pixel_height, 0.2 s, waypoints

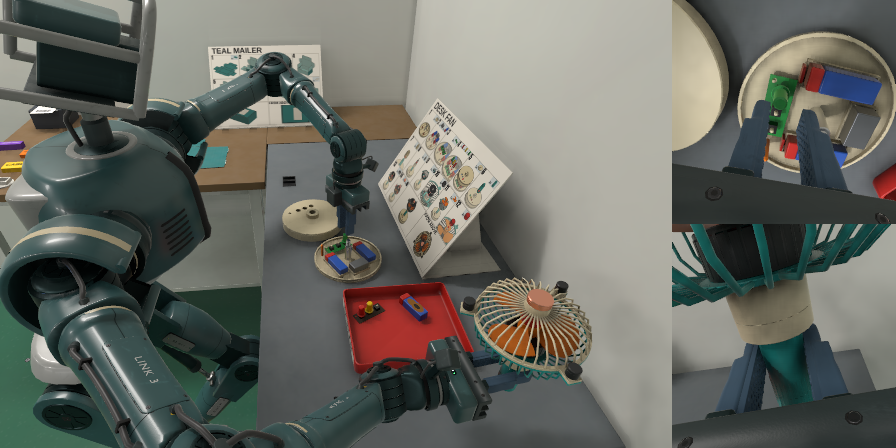R 274 546 391, 98 -1 22, 22 1 -98, 29. L 29 602 814, 0 100 0, 55 0 -84, 22. Base. Camera 673, 1 59 81, 100 -1 0

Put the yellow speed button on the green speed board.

R514364128500500500471 L348226090 B500500500
